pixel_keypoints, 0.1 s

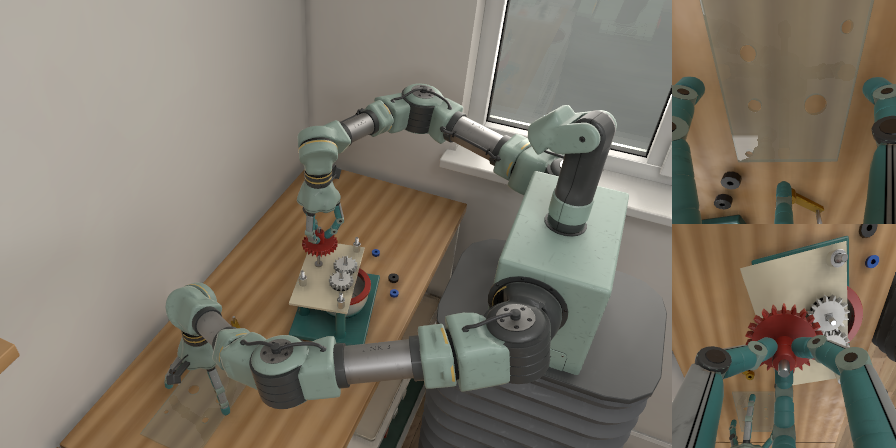R -38 21 1450, 0 77 64, 58 53 -63, 17, tips 0 -16 146, 14 8 146, -15 9 147. L -273 336 1343, 0 76 64, -100 4 -5, 142, tips 0 83 146, 72 -41 146, -72 -42 145. Base. Camera 2039, 0 -77 -64

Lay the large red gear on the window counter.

R501424498497483495503491501t500509496i490493495m511493494 L381638490353690497424697484t500494501i491504501m509505501 B500500500
